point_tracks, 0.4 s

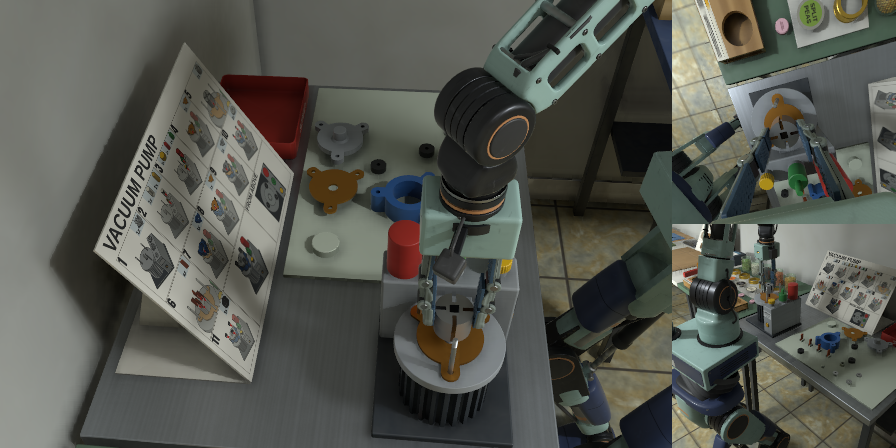R 137 97 843, 3 68 73, -100 -5 8, 44. Base. Camera 873, -2 -69 -73
0: (464.2, 237.7, 0.756)
1: (481.6, 308.6, 0.841)
2: (425.8, 305.3, 0.846)
base: (0.000, 0.000, 0.000)

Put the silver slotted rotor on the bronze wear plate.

0: (464.0, 241.7, 0.761)
1: (477.0, 311.5, 0.846)
2: (430.0, 308.7, 0.851)
